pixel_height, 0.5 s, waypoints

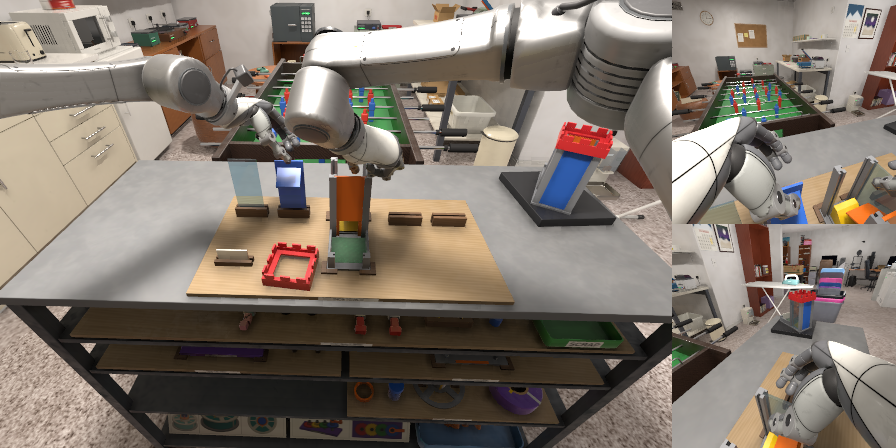R 64 316 566, -9 82 56, 100 5 8, 34, tips 15 27 134, 26 78 135, 7 77 134, -11 43 72. L -97 297 607, 56 83 0, -4 2 -100, 41, tips 14 -23 134, 26 -80 136, 6 -80 136, -11 -44 71. Camera 484, 0 63 78, 100 0 0

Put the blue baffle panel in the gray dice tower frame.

R388141229500483500504t500497500i500501500m500502501r500500500 L288148188500500500482t501492499i499509499m500508499r500500499
